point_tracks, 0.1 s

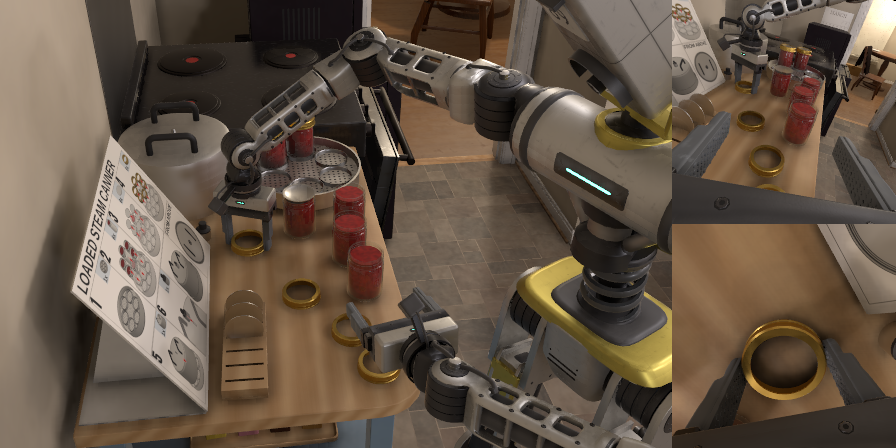R -175 32 1449, 0 81 59, -97 -16 21, 69. L 73 117 1057, -32 -40 86, 94 -19 27, 94. Base. Camera 891, 1 -81 -59
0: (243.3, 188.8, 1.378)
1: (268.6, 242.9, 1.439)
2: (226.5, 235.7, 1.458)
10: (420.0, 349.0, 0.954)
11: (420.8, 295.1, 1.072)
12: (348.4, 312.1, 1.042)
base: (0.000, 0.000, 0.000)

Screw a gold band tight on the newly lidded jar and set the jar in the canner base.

0: (242.1, 174.7, 1.360)
1: (265.3, 228.9, 1.424)
2: (227.0, 224.1, 1.436)
10: (420.0, 349.0, 0.954)
11: (420.8, 295.1, 1.072)
12: (348.3, 312.1, 1.042)
